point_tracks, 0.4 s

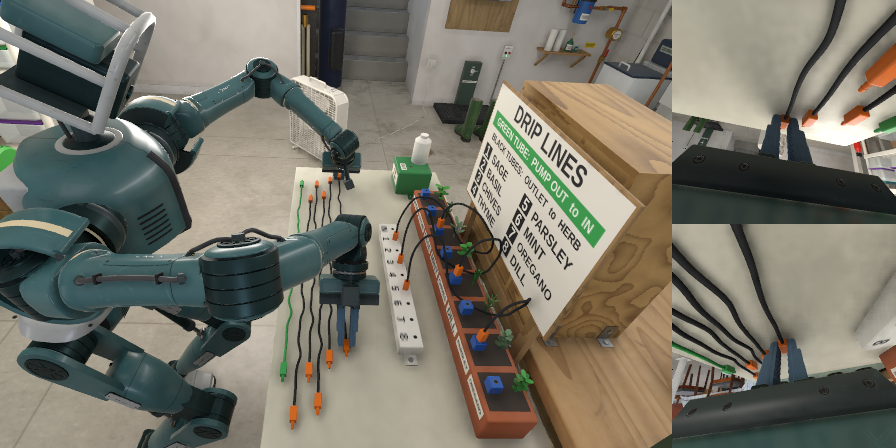R 20 221 708, -4 100 8, 100 4 5, 11. L 10 -153 1159, -6 26 96, -100 -3 -6, 11. Base. Camera 1435, 6 -77 -64
0: (348.4, 276.2, 0.698)
1: (337.5, 337.4, 0.707)
2: (353.4, 337.7, 0.708)
10: (341.0, 158.0, 1.043)
11: (333.2, 174.3, 1.158)
12: (343.0, 174.6, 1.160)
base: (0.000, 0.000, 0.000)

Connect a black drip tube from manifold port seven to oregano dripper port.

0: (349.1, 264.4, 0.681)
1: (341.3, 326.5, 0.694)
2: (351.9, 326.9, 0.694)
10: (342.5, 142.6, 1.009)
11: (336.6, 163.1, 1.122)
12: (343.1, 163.0, 1.123)
